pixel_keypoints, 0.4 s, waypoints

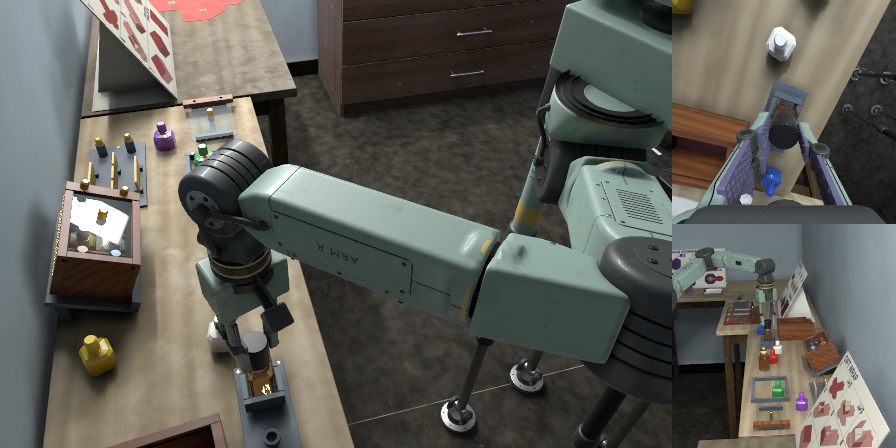R -100 145 686, 0 72 69, 82 -39 42, 32. Camera 699, 0 -72 -69

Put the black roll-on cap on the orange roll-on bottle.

R408582504402691506434664502
